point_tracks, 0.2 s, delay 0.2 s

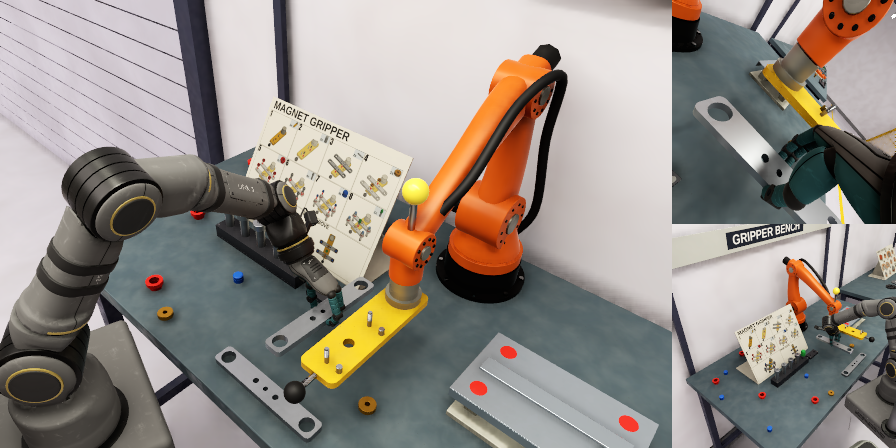R -22 156 950, -1 80 59, 72 42 -56, 33, tips 12 16 104, 18 61 105, 4 61 105. Base. Camera 782, 1 -80 -60
0: (322.6, 258.7, 0.879)
1: (312.6, 302.7, 0.964)
2: (333.5, 317.8, 0.935)
3: (0.012, 0.016, 0.104)
4: (0.018, 0.061, 0.105)
5: (0.004, 0.061, 0.105)
base: (0.000, 0.000, 0.000)

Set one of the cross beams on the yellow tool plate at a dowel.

0: (321.8, 249.2, 0.866)
1: (314.7, 296.7, 0.947)
2: (329.9, 307.5, 0.926)
3: (0.014, 0.034, 0.100)
4: (0.017, 0.051, 0.103)
5: (0.004, 0.055, 0.103)
